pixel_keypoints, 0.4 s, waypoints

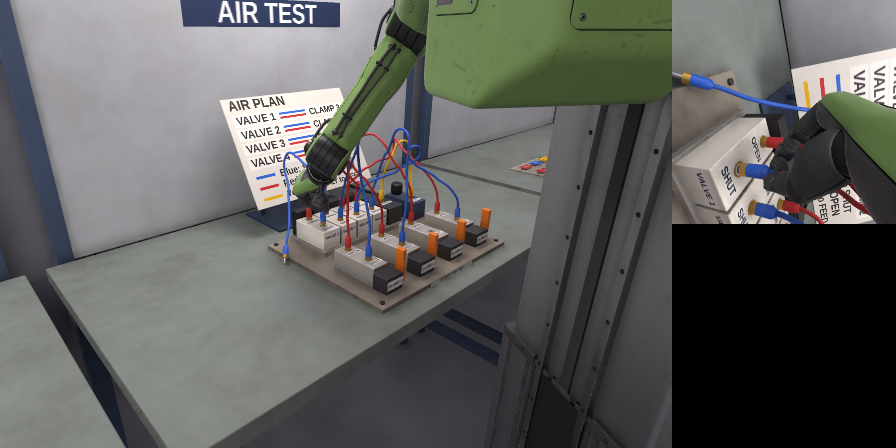R -31 -42 1083, 40 48 78, -83 -17 53, 0, tips 21 39 125, 22 55 124, 6 34 92, -11 41 110. Base. Camera 1361, 0 -92 -39

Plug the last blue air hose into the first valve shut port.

R463432502490475499482473503t504518493i497485493m500499499r500499499 B500500500
